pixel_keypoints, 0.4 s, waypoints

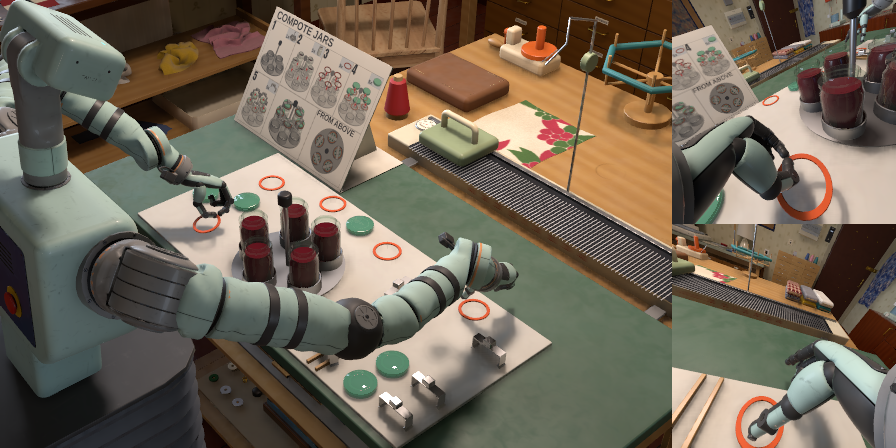R 287 122 1746, -13 49 86, 94 -21 26, 58, tips 13 -10 103, 13 86 105, 5 37 63. L -244 -13 1943, 22 94 25, -87 30 -38, 0, tips 15 -30 90, 16 -44 91, 5 -37 55. Base. Camera 1195, -1 -80 -60

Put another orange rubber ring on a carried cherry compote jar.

R670559503640607505664598501t500520487i501481487m500500500 L367380475384464478393458477t500498499i500502499m500500499 B500500500
